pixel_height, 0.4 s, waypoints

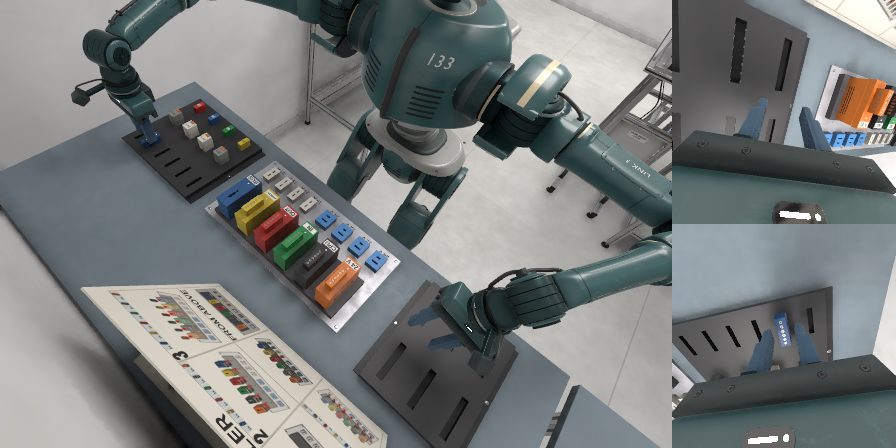R -389 633 634, 1 100 0, -75 0 66, 30. L 231 604 170, -42 91 3, -70 -34 63, 46. Base. Camera 668, 10 84 54, 99 -11 0

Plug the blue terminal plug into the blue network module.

R148138015500500500500 L424331063 B500500500
